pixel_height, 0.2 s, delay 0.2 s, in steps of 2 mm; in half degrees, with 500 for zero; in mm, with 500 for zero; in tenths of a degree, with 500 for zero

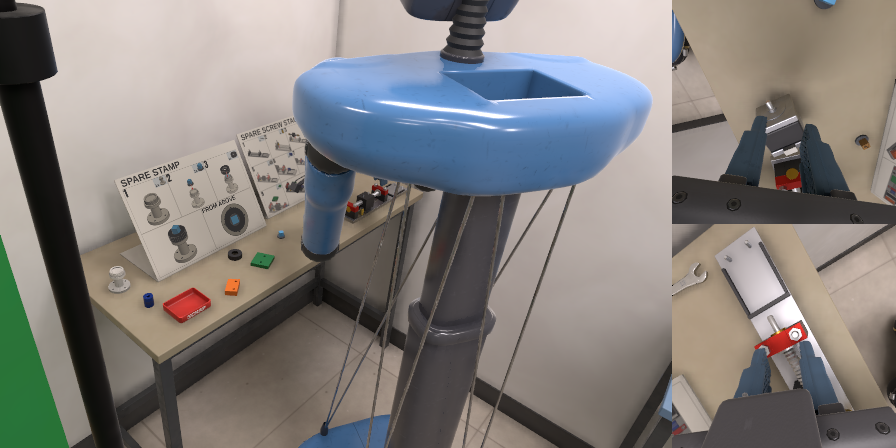R 227 831 1662, 21 94 26, 51 11 -85, 31. L 10 823 1416, 7 97 23, -49 -17 86, 34. Base. Camera 1782, 4 53 85, 100 -8 0

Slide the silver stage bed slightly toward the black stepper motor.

R377185461499464480554 L290215483508416467500 B500500500
